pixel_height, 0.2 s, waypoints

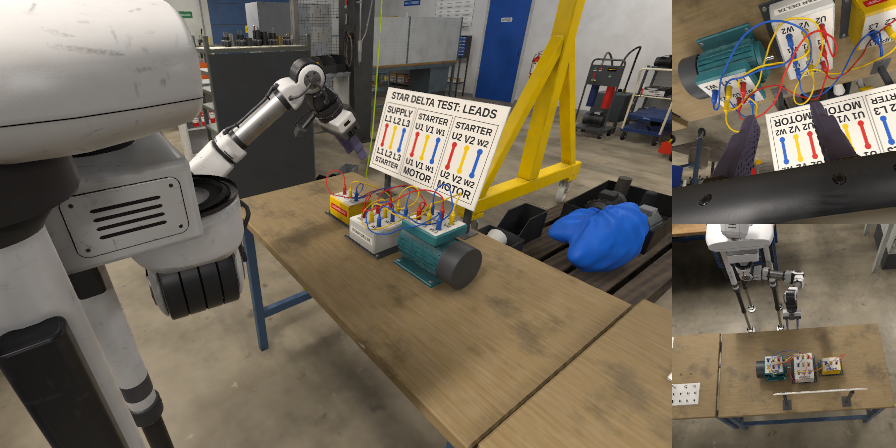R 46 270 898, 48 83 29, -51 0 86, 50. Base. Camera 610, 0 47 88, 100 1 0

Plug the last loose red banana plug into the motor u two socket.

R336145350500497500500 B500500500
